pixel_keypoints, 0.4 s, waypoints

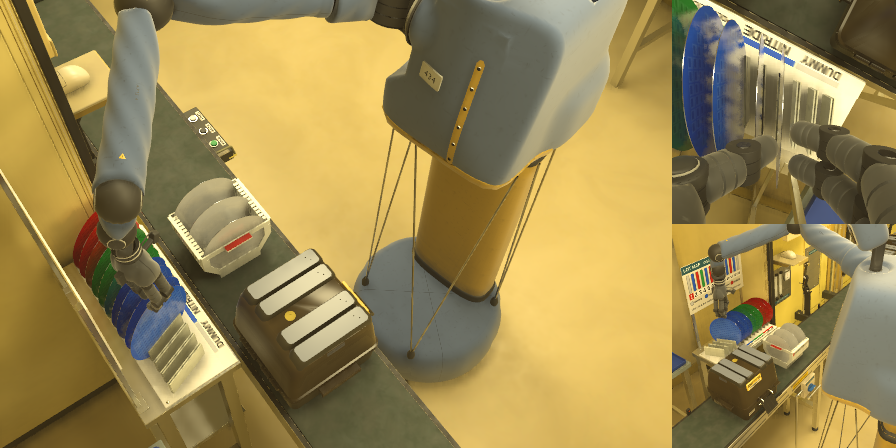R -419 161 1662, 4 57 82, 85 41 -32, 8, tips 0 -16 176, 15 14 178, -15 15 178. Base. Camera 1811, 2 -55 -84

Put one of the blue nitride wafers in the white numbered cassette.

R304574513311609512323619511t500500500i500500500m500500500 B500500500
